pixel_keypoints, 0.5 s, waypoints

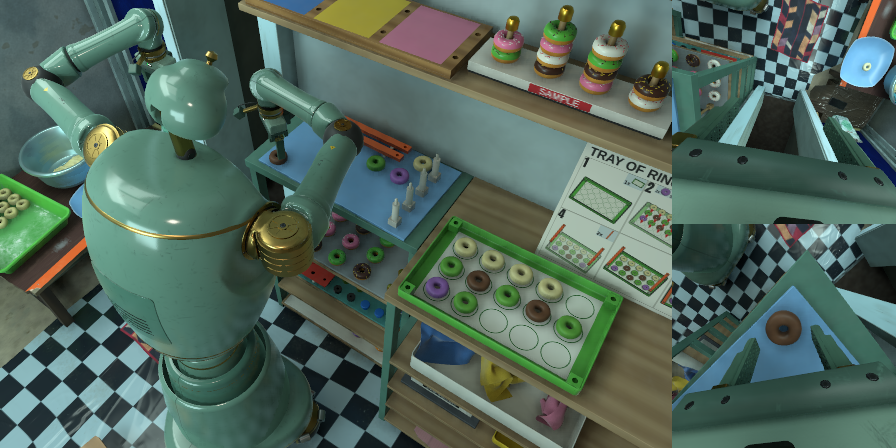R -166 -218 1542, 3 64 77, -38 -71 60, 68. L -472 -365 1535, 4 64 77, -82 -42 38, 110. Base. Camera 1105, -3 -64 -77

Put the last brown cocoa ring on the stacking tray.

R437348518446412518437383517 L319248501315293500348315501 B500500500
